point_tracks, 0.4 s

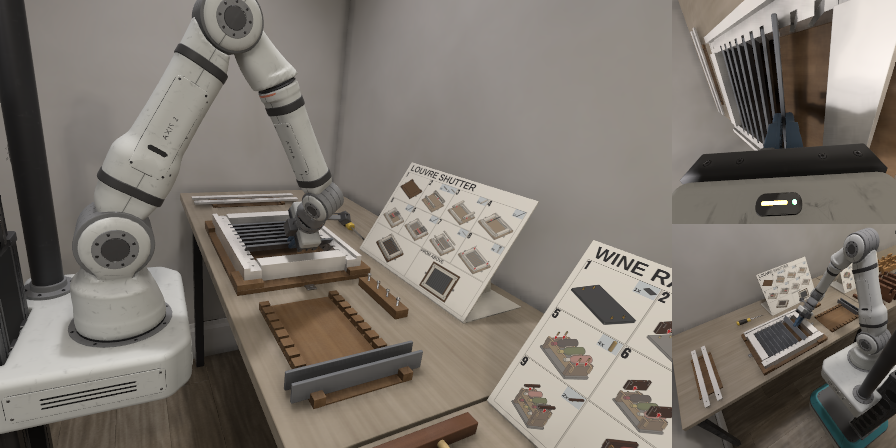R -112 46 1014, -38 43 82, 25 90 -36, 5. Base. Camera 445, 9 -94 -32
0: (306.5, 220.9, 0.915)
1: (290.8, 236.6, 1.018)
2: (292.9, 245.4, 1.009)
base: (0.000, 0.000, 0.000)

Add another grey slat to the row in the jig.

0: (306.7, 220.9, 0.917)
1: (291.0, 237.8, 1.019)
2: (292.6, 244.9, 1.011)
